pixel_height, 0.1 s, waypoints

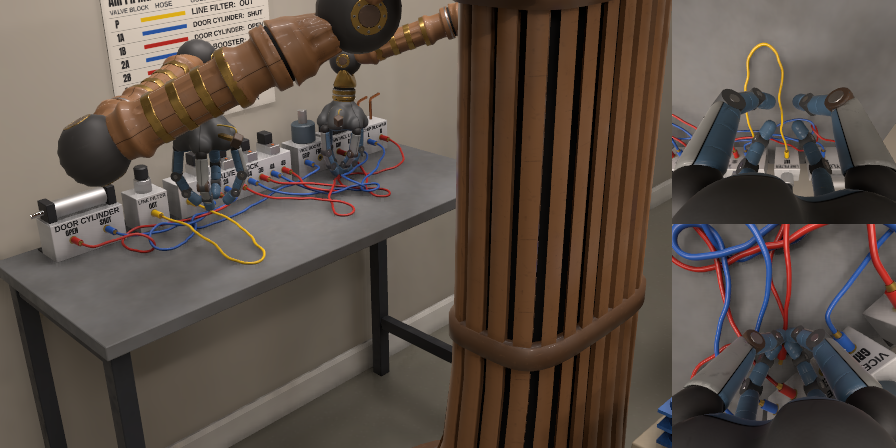R -20 744 2076, -9 99 -13, -62 5 78, 1, tips 0 -6 179, 11 4 180, 0 15 177, -17 -1 177. L -283 627 1613, 0 100 0, -4 0 -100, 42, tips 0 31 179, 30 0 179, 0 -31 179, -31 0 179. Base. Camera 766, -2 40 92, 100 4 0

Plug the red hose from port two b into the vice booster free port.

R339169020500500500499t500511494i481496489m500489494r510501495 L211196139500501499501t500500500i500500500m500499501r500500500 B500500500
